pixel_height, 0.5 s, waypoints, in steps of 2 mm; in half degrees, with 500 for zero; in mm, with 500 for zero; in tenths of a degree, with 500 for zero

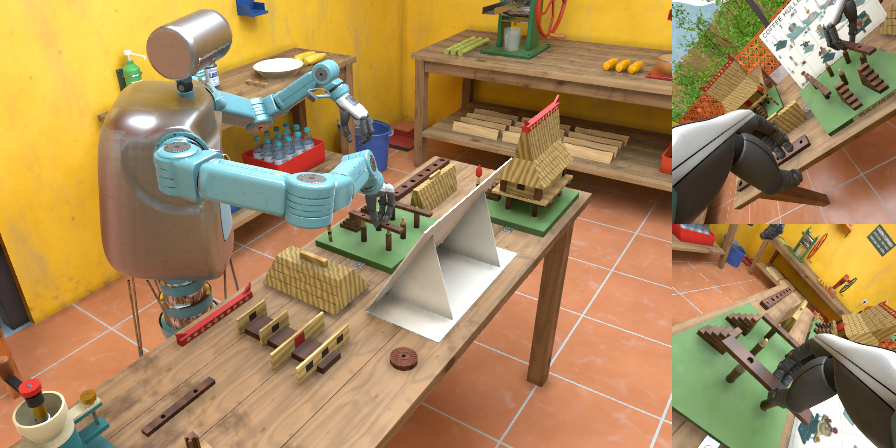R 76 778 1367, -1 100 0, 61 0 79, 13, tips 16 32 125, 24 60 125, 6 59 125. L 27 705 1743, 0 100 0, -87 0 50, 27, tips 16 -26 124, 24 -68 126, 6 -68 125. Base. Camera 1641, -2 50 87, 100 5 0

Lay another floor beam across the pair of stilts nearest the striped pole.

R379219431500499500487t501515496i500493498m499491496 L355139468t500499500i500500500m500500500
